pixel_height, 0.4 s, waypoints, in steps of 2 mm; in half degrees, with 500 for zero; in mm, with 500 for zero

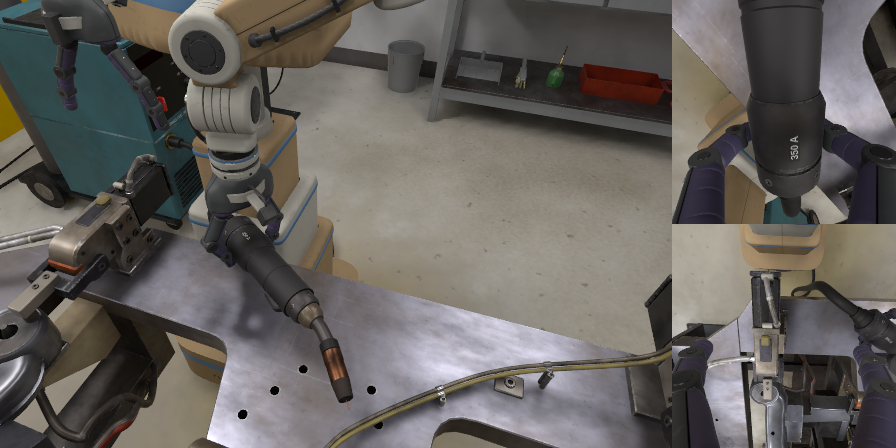R -296 300 525, 0 100 0, 95 0 -33, 126, tips 0 -74 146, 0 74 147. L -122 474 434, -1 100 -1, -79 -2 -61, 41, tips 0 33 145, 0 -25 148. Camera 1392, 1 70 72, 100 -1 0

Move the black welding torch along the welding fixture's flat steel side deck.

R113109546500500500500 L250245463500500500485t500477493i500537482
